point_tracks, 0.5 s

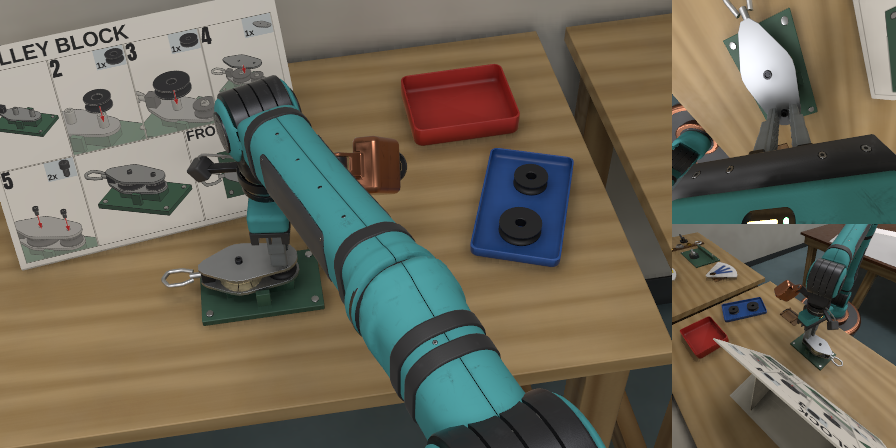R -73 33 1281, 6 67 74, 1 -74 67, 16. Base. Camera 1877, -6 -67 -74
0: (267.7, 183.5, 1.192)
1: (277.4, 259.7, 1.268)
2: (278.7, 238.3, 1.293)
base: (0.000, 0.000, 0.000)

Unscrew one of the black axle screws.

0: (267.4, 183.7, 1.192)
1: (276.9, 254.9, 1.274)
2: (278.8, 243.0, 1.287)
